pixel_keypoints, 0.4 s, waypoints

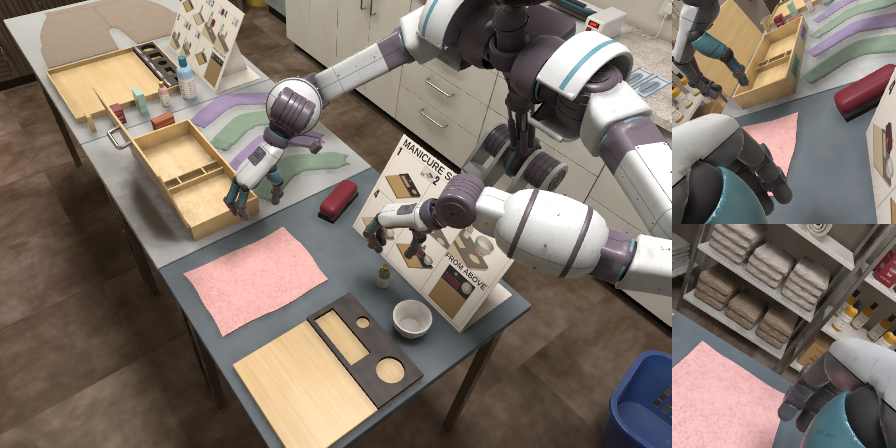R -188 -44 1246, -3 68 73, -82 40 -41, 66, tips 21 15 153, 30 101 155, 6 101 155. L 138 54 1184, -3 68 74, 91 33 -27, 47, tips 21 -25 153, 30 -92 155, 6 -92 154. Base. Camera 1064, 3 -68 -73

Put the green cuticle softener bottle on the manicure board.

R419416500439461501406483499t500500500i500501500m500501500 L557487526566546523537530525t500501500i500499500m500500500 B500500500
